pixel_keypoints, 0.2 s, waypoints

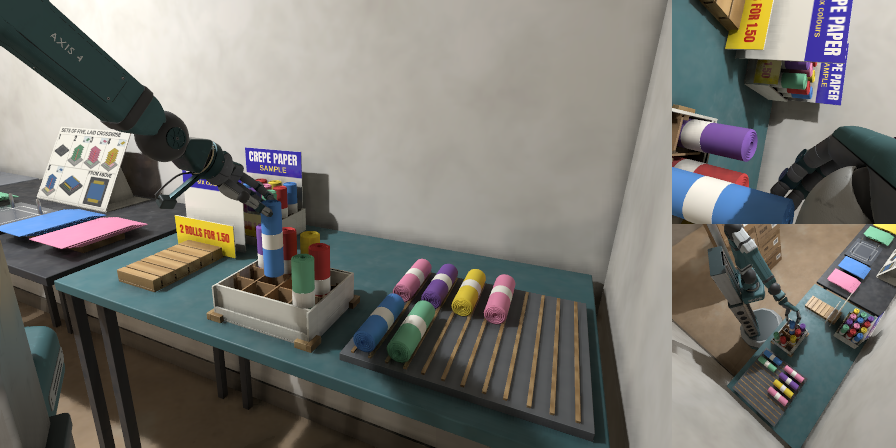R -133 -33 811, 74 60 31, -13 -32 94, 33, tips 15 22 124, 21 69 125, 4 71 126. Base. Camera 432, 0 -95 -32

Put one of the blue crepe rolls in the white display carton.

R378418502429482511430473493t501516496i500491498m501493498 B500500500
